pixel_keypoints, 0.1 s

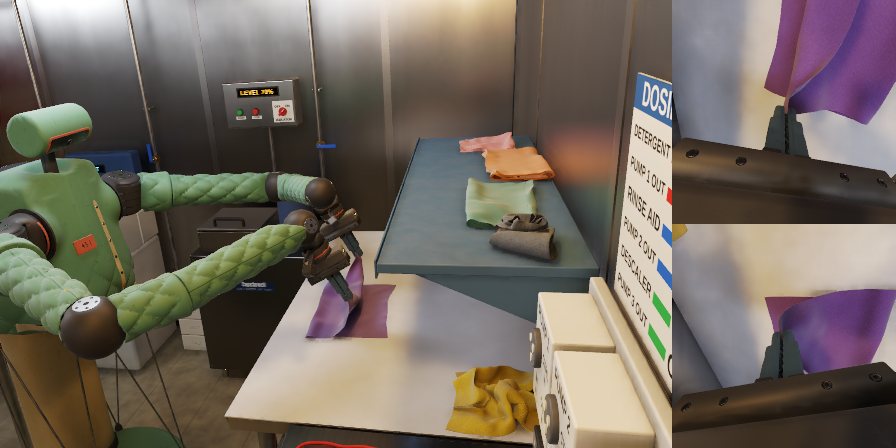R 27 177 1367, 53 80 27, -85 48 22, 2. L 63 84 1601, 52 83 21, -83 44 35, 2. Base. Camera 1646, -8 -94 -34

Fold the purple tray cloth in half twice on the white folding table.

R490556502519611503513615502 L504499501521551502530546500 B500500500
